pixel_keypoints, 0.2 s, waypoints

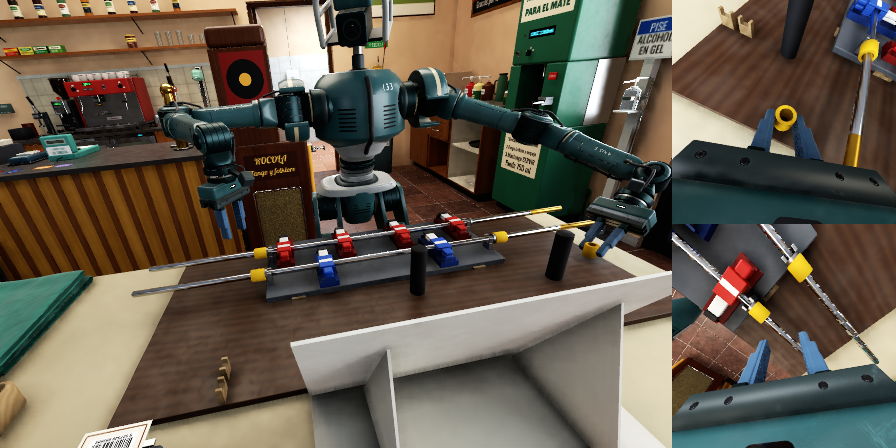R -240 12 727, 7 90 42, -38 41 -83, 41. L 601 56 721, -62 78 3, -42 -36 83, 26. Base. Camera 438, -7 -90 -43

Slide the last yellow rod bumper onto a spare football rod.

R387433500 L791450478753511466763515495 B500500500
